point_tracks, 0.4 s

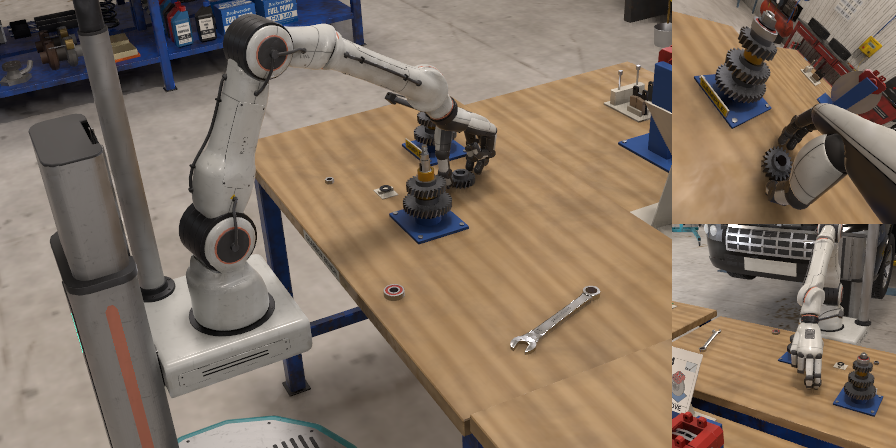R 287 -119 2089, 9 86 50, 72 -40 57, 71, tips 21 20 176, 34 113 178, 9 113 178, -14 57 94, -30 55 85. Base. Camera 998, -10 -86 -50
0: (459.0, 123.1, 2.029)
1: (447.4, 178.6, 2.063)
2: (472.8, 163.8, 2.115)
3: (0.021, 0.020, 0.176)
4: (0.034, 0.113, 0.178)
5: (0.009, 0.113, 0.178)
6: (-0.014, 0.057, 0.094)
7: (-0.030, 0.055, 0.085)
base: (0.000, 0.000, 0.000)

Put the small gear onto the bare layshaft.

0: (458.8, 125.2, 2.031)
1: (447.3, 180.6, 2.066)
2: (472.7, 165.7, 2.117)
3: (0.021, 0.021, 0.176)
4: (0.034, 0.112, 0.178)
6: (-0.014, 0.058, 0.093)
7: (-0.029, 0.055, 0.085)
